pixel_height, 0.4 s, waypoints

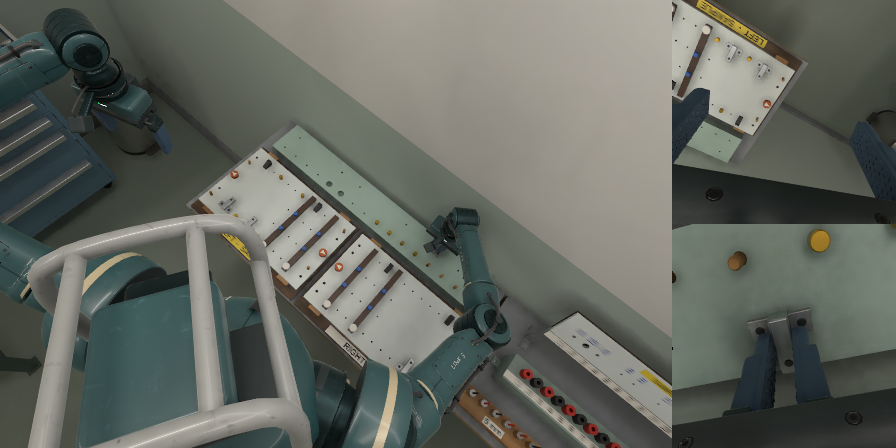R 399 1028 384, 3 100 3, -75 0 66, 14. L -319 603 430, 0 100 0, -92 0 39, 110. Base. Camera 1047, 8 91 40, 100 -9 0

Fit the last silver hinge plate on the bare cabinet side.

R438244042500500500486 B500500500
